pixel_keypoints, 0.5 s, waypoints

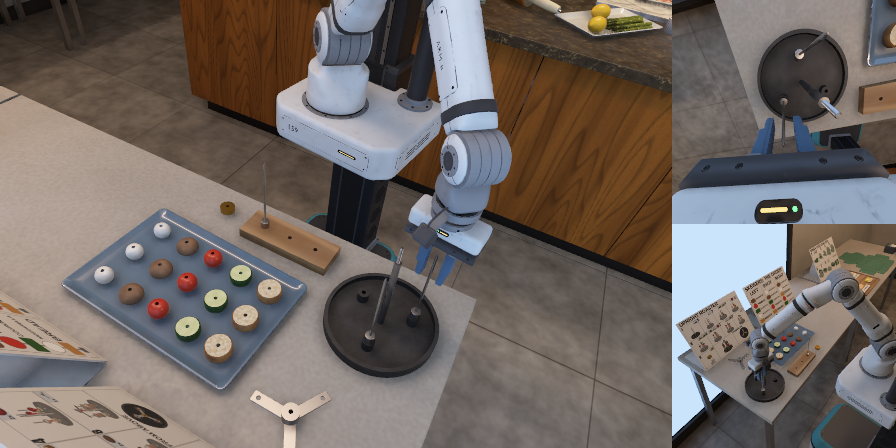R 153 76 742, -10 71 69, -82 -46 35, 26. Base. Camera 708, 10 -71 -70

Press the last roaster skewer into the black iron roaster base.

R623447449614547455587526456 B500500500
